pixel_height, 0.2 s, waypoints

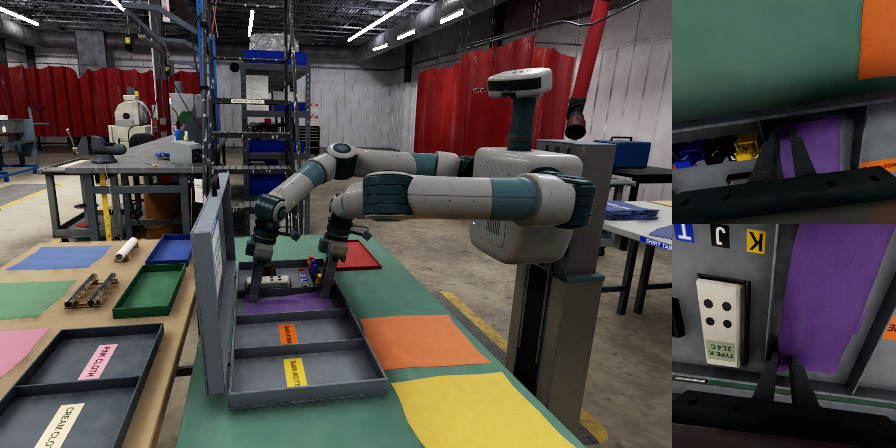R -226 511 1177, -20 98 -4, 19 0 -98, 20. L -25 510 1215, -20 98 -4, 19 0 -98, 20. Base. Camera 537, 0 24 97, 100 -2 0

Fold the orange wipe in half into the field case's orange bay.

R253295028500499499500 L323291027500500500500 B500500500
